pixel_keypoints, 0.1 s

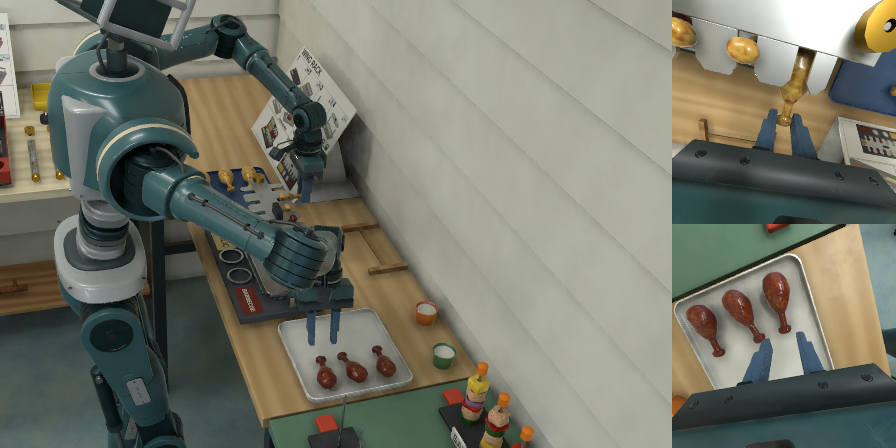R -27 231 1710, -4 94 33, -97 4 -23, 34. L -78 -71 2030, -9 82 56, -34 -55 76, 20. Base. Camera 1209, 9 -82 -56

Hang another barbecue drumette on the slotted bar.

R487605504498684504472687504 L462383491457442490462453493 B500500500
